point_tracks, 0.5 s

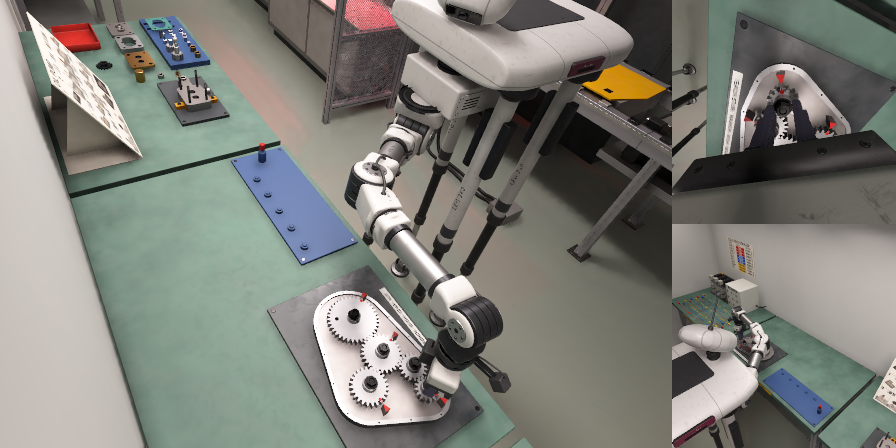R 182 301 810, -12 68 72, -41 63 -66, 24. Base. Camera 832, 13 -68 -72
0: (451.1, 352.8, 0.723)
1: (433.9, 372.1, 0.824)
2: (427.7, 392.5, 0.795)
base: (0.000, 0.000, 0.000)

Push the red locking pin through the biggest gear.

0: (446.4, 333.8, 0.720)
1: (428.8, 355.1, 0.821)
2: (424.2, 375.8, 0.791)
